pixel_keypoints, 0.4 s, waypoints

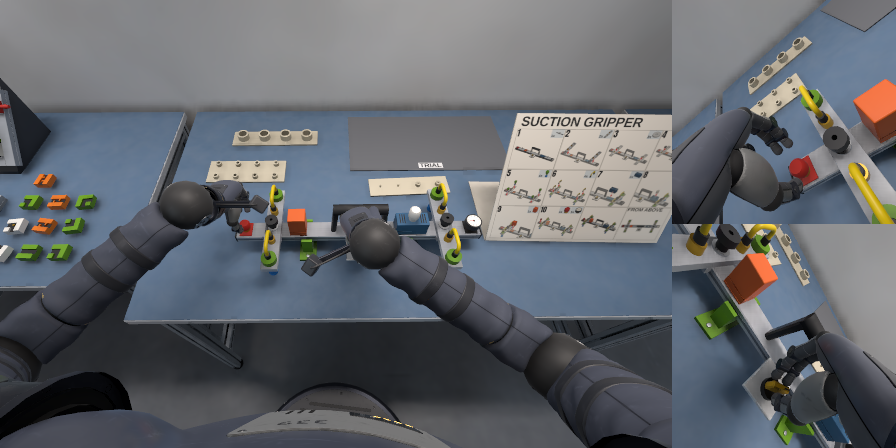R 50 43 681, 21 47 86, -31 -80 52, 13, tips 12 34 124, 25 61 126, 7 62 126, -10 43 56, -22 42 51. L -209 -13 700, 1 53 85, 1 85 -53, 38, tips 15 -20 124, 24 -74 126, 6 -73 125, -10 -40 66, -21 -39 59. Base. Head 6 57. Camera 689, 0 -55 -84

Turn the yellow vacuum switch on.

R516480433529539437521511450t502493500i499506500m499508500r500497508l500499506 L388437500t500500500m500501500r500500500l500500500 B500500500 E500500
